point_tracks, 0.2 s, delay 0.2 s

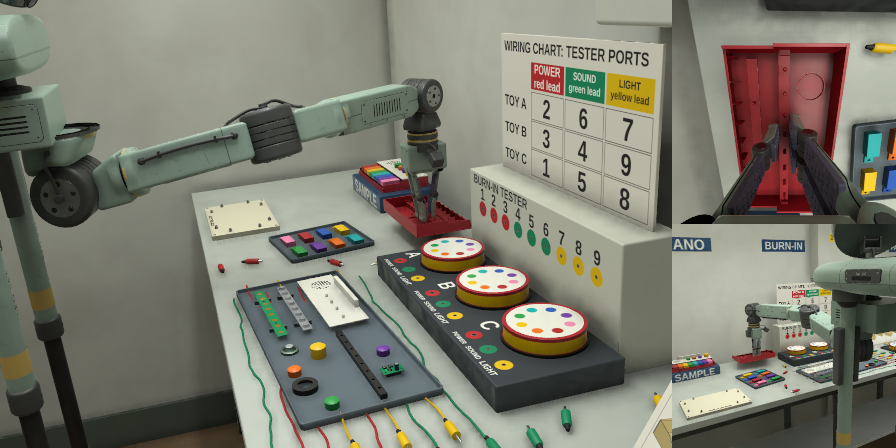R 193 -29 1499, 9 95 31, -96 16 -21, 11. Base. Camera 522, -9 -95 -31
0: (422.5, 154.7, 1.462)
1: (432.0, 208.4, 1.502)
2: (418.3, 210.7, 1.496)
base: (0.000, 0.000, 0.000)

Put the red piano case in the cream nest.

0: (387.4, 152.8, 1.504)
1: (393.7, 204.8, 1.548)
2: (387.7, 207.2, 1.535)
